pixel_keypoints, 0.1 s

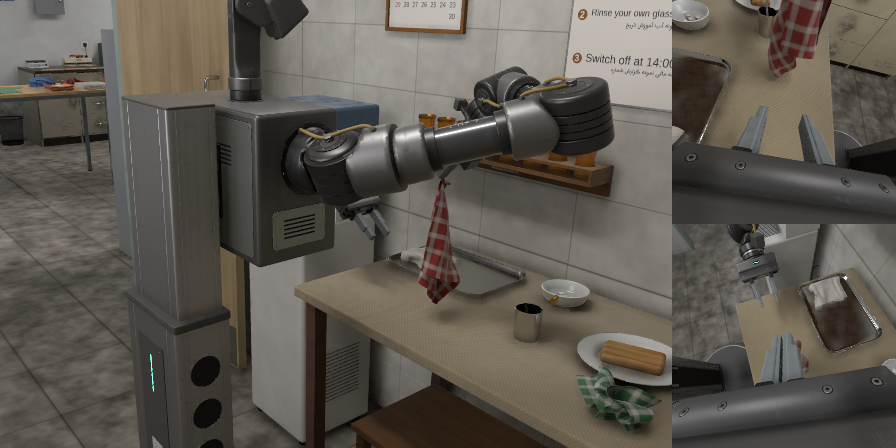R 237 -116 1459, -31 47 83, 86 -23 45, 1. L 107 22 1673, 50 76 -41, -77 19 -61, 40. Base. Camera 689, 2 -95 -31

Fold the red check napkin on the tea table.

R626372507598419508603416506 L516461500531516499548509499 B500500500
